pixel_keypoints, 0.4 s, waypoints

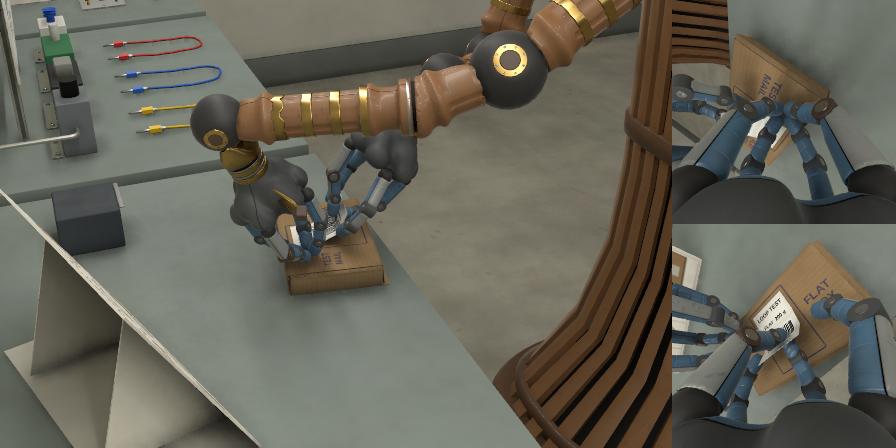R 5 -23 1664, -60 75 30, 79 47 39, 0, tips 0 -8 178, 60 0 179, 0 6 175, -60 0 179. L -52 38 1590, 41 65 64, -11 73 -68, 7, tips 0 13 178, 14 0 179, 0 -14 179, -14 0 179. Base. Camera 847, -4 -88 -47

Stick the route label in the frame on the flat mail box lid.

R542407503499486504509495504t500519487i500500500m501487492r500500500 L435468503467556500470526506t500516508i500501500m500500500r485500507 B500500500
